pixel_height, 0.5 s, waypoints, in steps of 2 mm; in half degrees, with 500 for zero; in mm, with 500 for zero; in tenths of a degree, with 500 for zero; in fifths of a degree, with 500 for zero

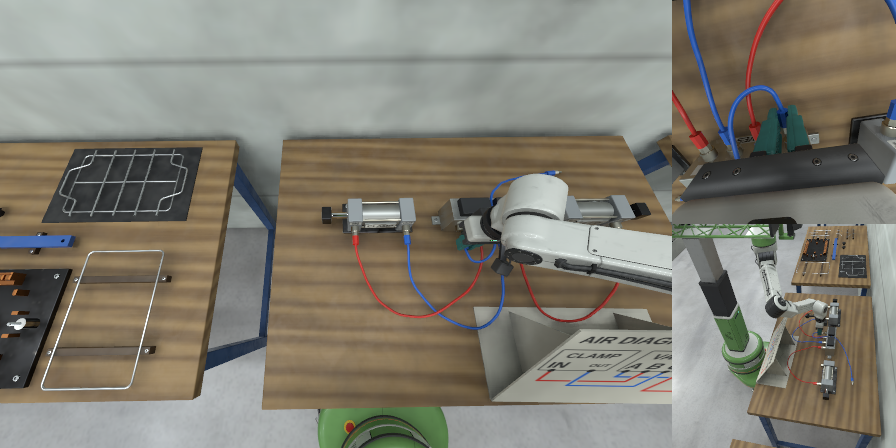R 321 577 171, 0 100 -1, -100 0 -2, 14. Base. Head 0 69. Camera 1487, 0 93 36, 100 0 0

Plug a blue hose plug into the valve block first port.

R464241456501500500486 B500500500
